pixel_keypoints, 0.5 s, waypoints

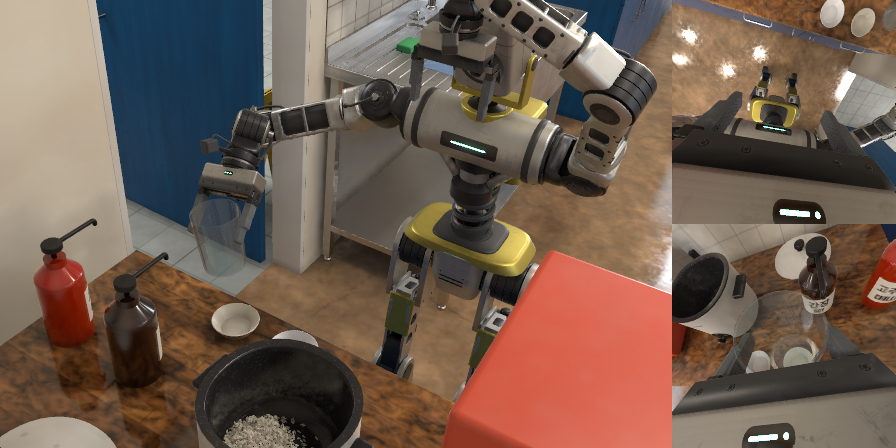R -218 14 1286, -28 93 -22, -91 -18 38, 87. L 186 -202 1177, -5 81 59, -85 -34 40, 110. Camera 1923, 5 -81 -59

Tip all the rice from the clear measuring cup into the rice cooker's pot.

R382443563373535565334510561 L621214500
